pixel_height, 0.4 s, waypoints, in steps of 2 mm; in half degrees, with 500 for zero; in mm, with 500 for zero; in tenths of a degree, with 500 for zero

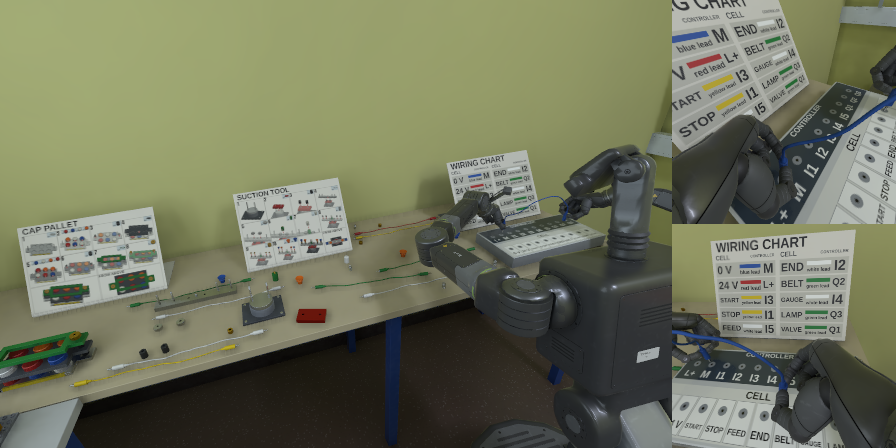R 812 595 1099, -64 77 -7, -12 0 99, 2, tips 18 34 106, 18 56 108, 7 45 63, -10 43 56, -22 42 51. L 612 636 1126, 56 82 -16, -32 3 -95, 2, tips 17 -34 107, 19 -56 108, 6 -45 63, -10 -43 56, -22 -42 50. Base. Camera 1496, -3 46 89, 100 6 0

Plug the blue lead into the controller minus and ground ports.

R562216451500500500498t500503498i501494497m500500500r499500500l500500500 L503226430500500500498t500497498i501506496m500500500r500500500l500500500 B500500500
